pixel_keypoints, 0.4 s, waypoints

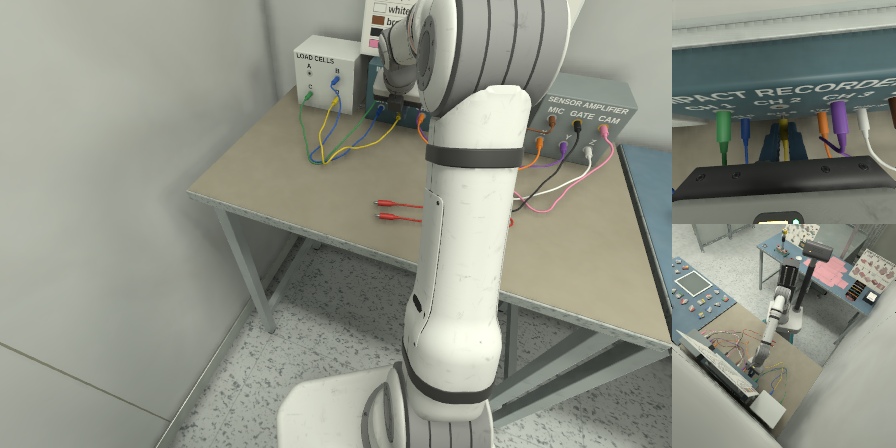R 161 -280 801, 18 22 96, 93 28 -24, 11. Base. Head -10 49. Camera 475, 0 -65 -76

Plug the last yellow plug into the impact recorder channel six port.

R564286514559330510567332513 B500500500
